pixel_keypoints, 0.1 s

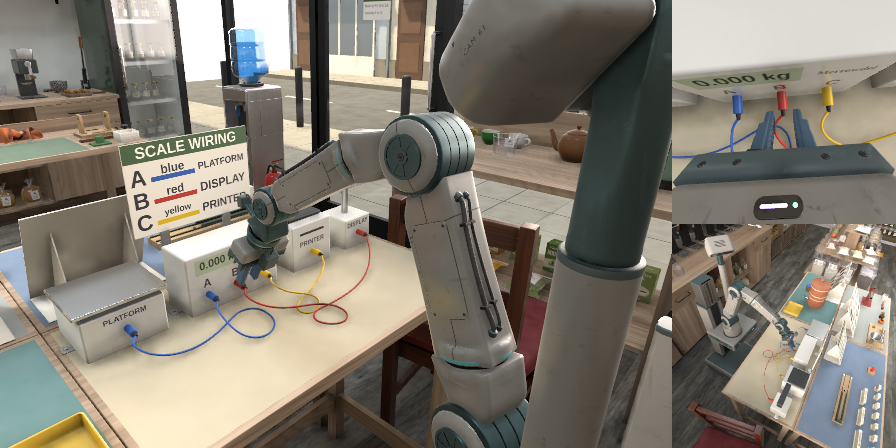R -188 110 1031, -35 66 66, 71 -27 65, 24. Base. Camera 568, 0 -93 -38

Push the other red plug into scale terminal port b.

R439511460409577454437559472 B500500500
